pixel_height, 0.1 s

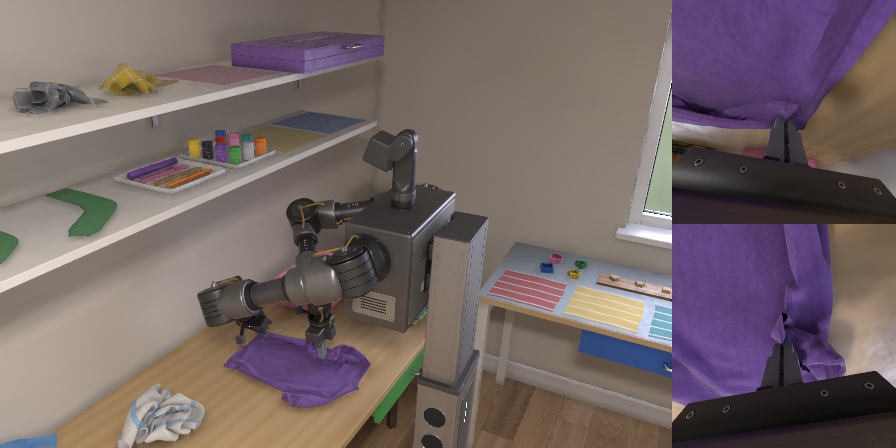R -25 1104 1609, 6 99 12, 43 -13 89, 3. L -225 1122 1742, 27 83 49, -87 0 49, 3. Base. Camera 1152, 1 38 92, 100 -2 0

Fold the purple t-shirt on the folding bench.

R321354044501501499499 L262334028500500500498 B500500500
